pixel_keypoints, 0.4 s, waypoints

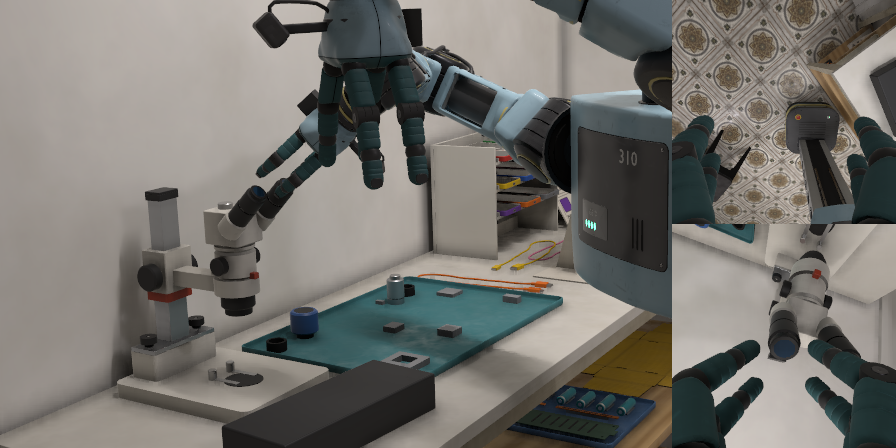R -75 -73 1518, -66 53 53, -33 42 -84, 39, tips 19 -27 131, 19 28 131, -19 27 131, -19 -27 131. L 28 -54 922, 5 98 20, -28 -18 94, 112, tips 19 66 131, 19 -66 131, -19 -66 131, -19 66 131. Base. Camera 567, -5 -98 -20

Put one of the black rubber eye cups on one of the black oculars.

R506337496457402495442425497t500500500i500500500m500500500r500500499 L526187500 B500500500
